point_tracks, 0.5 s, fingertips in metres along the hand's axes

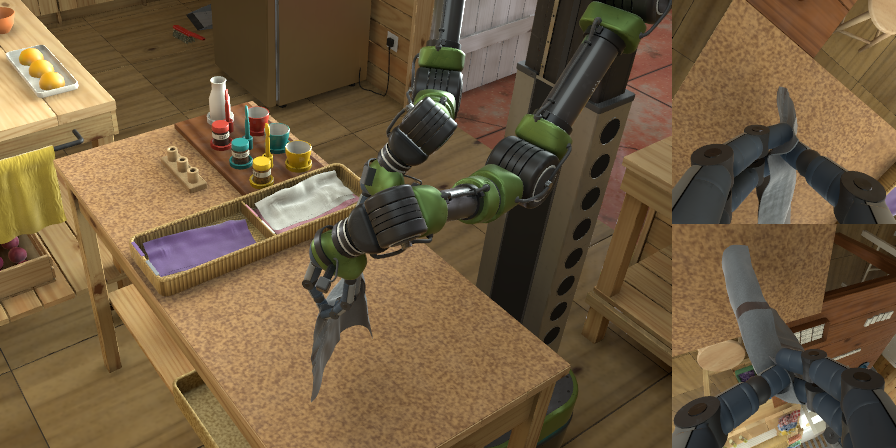R 52 36 1394, -27 96 7, 59 22 -77, 0, tips 0 -3 141, 12 3 144, -12 4 145. L -14 133 1283, -15 76 63, -91 -36 21, 0, tips 0 4 146, 12 -2 147, -12 -5 148. Base. Camera 1183, 3 -79 -61
0: (383.0, 177.4, 1.385)
1: (360.9, 242.0, 1.402)
2: (368.0, 244.7, 1.386)
3 thumb: (0.000, -0.003, 0.141)
4 index: (0.012, 0.003, 0.144)
5 middle: (-0.012, 0.004, 0.145)
10: (338.1, 250.8, 1.208)
11: (320.8, 303.1, 1.286)
12: (332.0, 307.8, 1.281)
13 thumb: (0.000, 0.004, 0.146)
14 index: (0.012, -0.002, 0.147)
15 middle: (-0.012, -0.005, 0.148)
base: (0.000, 0.000, 0.000)

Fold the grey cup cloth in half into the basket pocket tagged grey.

0: (380.6, 179.4, 1.356)
1: (360.7, 244.9, 1.383)
2: (370.0, 248.2, 1.372)
3 thumb: (0.000, 0.009, 0.135)
4 index: (0.012, -0.008, 0.139)
5 middle: (-0.012, -0.008, 0.139)
10: (339.4, 252.0, 1.187)
11: (320.4, 307.4, 1.260)
12: (331.8, 312.2, 1.256)
13 thumb: (0.000, -0.018, 0.133)
14 index: (0.012, 0.015, 0.138)
15 middle: (-0.012, 0.016, 0.137)
